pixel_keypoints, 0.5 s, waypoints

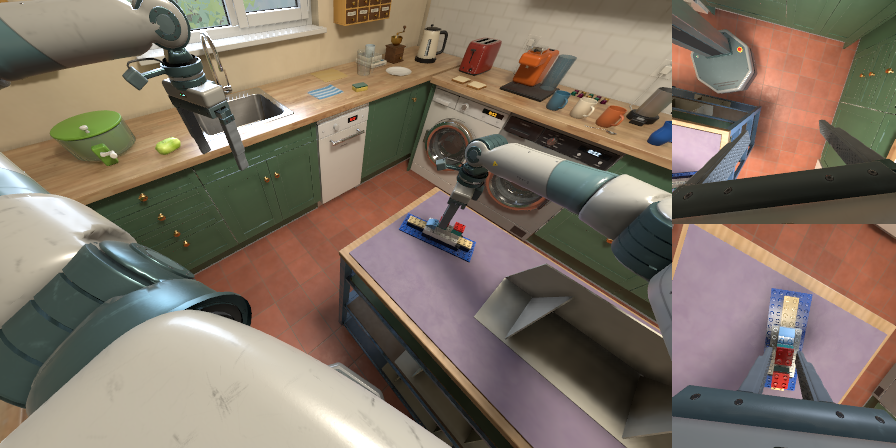R 367 -16 750, 0 63 78, 55 -65 53, 43. L -289 -174 572, 0 63 77, -86 -39 32, 128. Base. Camera 1538, 0 -63 -78

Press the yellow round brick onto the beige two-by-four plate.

R627443472608492479612477473 L365324500368385500408410500 B500500500
